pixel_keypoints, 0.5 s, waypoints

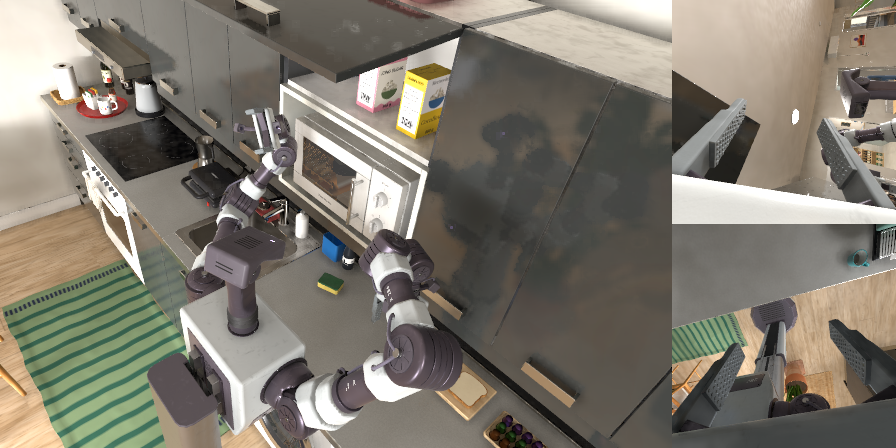R 134 252 1111, -9 77 63, 66 52 -55, 104. L -198 -228 1174, -10 22 -97, 20 96 20, 86. Camera 1459, 9 -77 -63

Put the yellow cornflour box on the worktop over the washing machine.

R565607500537635500576685500 L452344470471361468473296490
